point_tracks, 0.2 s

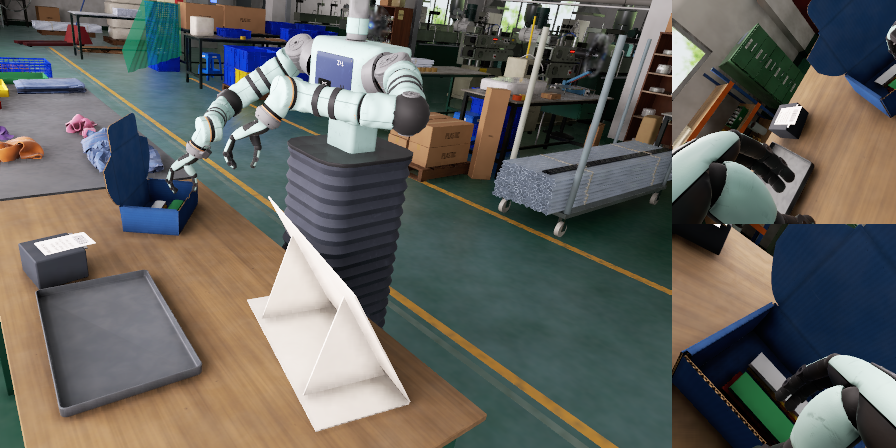R -461 -107 1491, 4 91 42, -100 6 -4, 44, tips 13 11 104, 18 68 105, 4 68 105. L -226 -148 1194, -10 91 40, 97 -1 26, 32, tips 12 -17 104, 18 -61 105, 4 -62 105. Base. Camera 1462, 10 -91 -40
0: (176.8, 149.6, 1.441)
1: (194.1, 187.3, 1.492)
2: (172.9, 188.5, 1.489)
3: (0.013, 0.011, 0.104)
4: (0.018, 0.068, 0.105)
5: (0.004, 0.068, 0.105)
10: (243.7, 113.2, 1.146)
11: (253.1, 162.7, 1.201)
12: (231.6, 162.2, 1.188)
13: (0.012, -0.017, 0.104)
14: (0.018, -0.061, 0.105)
15: (0.004, -0.062, 0.105)
base: (0.000, 0.000, 0.000)

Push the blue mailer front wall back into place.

0: (176.8, 149.8, 1.440)
1: (194.2, 187.5, 1.491)
2: (173.0, 188.7, 1.489)
10: (243.7, 113.3, 1.146)
11: (253.1, 162.7, 1.201)
12: (231.6, 162.2, 1.187)
13: (0.013, -0.017, 0.104)
14: (0.017, -0.062, 0.105)
